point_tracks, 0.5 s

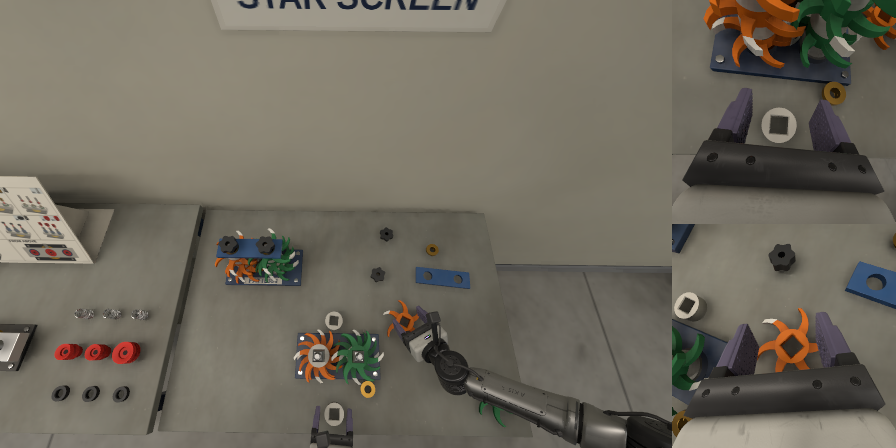R 203 266 798, -37 -42 83, 89 -42 19, 67. L -7 476 710, 6 -50 86, 100 7 -3, 67. Base. Head 0 66. Camera 919, 0 -41 -91
0: (436.6, 353.1, 0.699)
1: (394.7, 326.3, 0.790)
2: (421.0, 311.3, 0.806)
10: (328.3, 476.2, 0.607)
11: (349.8, 416.7, 0.709)
12: (314.9, 413.5, 0.712)
base: (0.000, 0.000, 0.000)
head: (0.002, 1.152)

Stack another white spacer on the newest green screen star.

0: (436.5, 351.1, 0.704)
1: (394.7, 325.2, 0.795)
2: (420.7, 310.0, 0.812)
10: (330.1, 477.1, 0.606)
11: (351.3, 417.5, 0.709)
12: (316.3, 414.3, 0.711)
head: (0.003, 1.152)
